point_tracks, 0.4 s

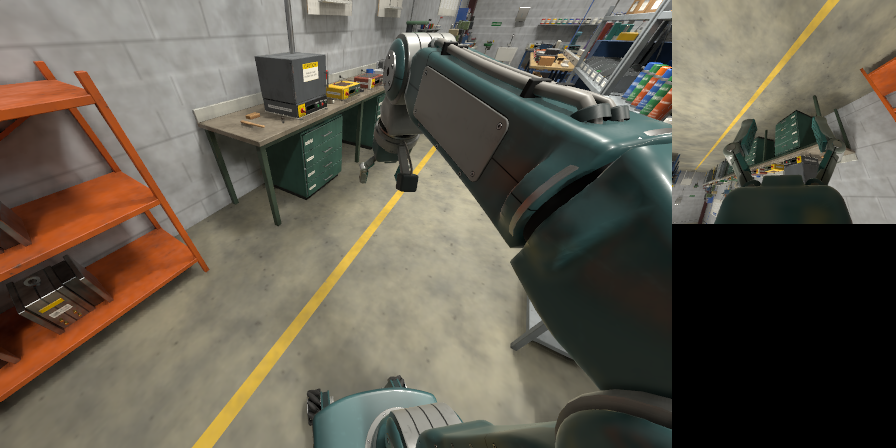R 89 -92 449, -5 47 88, -99 9 -10, 60. Base. Head -8 42. Camera 630, 0 -74 -67
0: (397.4, 126.2, 0.343)
1: (399.0, 175.9, 0.453)
2: (360.1, 178.5, 0.444)
base: (0.000, 0.000, 0.000)
head: (-0.140, 0.733)

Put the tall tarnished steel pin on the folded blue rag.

0: (397.5, 126.2, 0.343)
1: (399.0, 175.9, 0.453)
2: (360.1, 178.6, 0.444)
base: (0.095, -0.022, -0.065)
